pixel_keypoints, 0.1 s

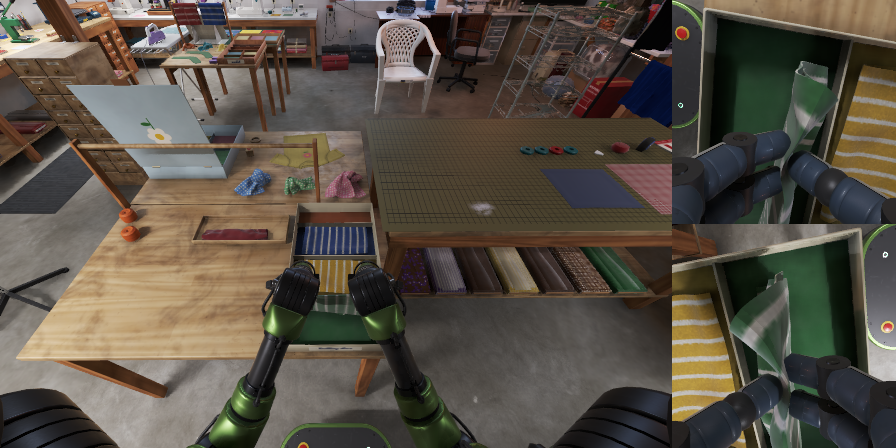R 75 204 730, 1 59 81, -7 81 -59, 0, tips 0 -9 143, 12 8 145, -12 8 145. L -82 203 731, -1 59 81, -7 -81 59, 0, tips 0 11 143, 12 -5 145, -12 -5 145. Base. Head 0 48. Camera 881, 0 -67 -74

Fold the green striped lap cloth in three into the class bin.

R530599505526620502526631501t500502500i500499500m500499499 L465598505469620502469631501t500498499i500501499m500501499 B500500500 E499500
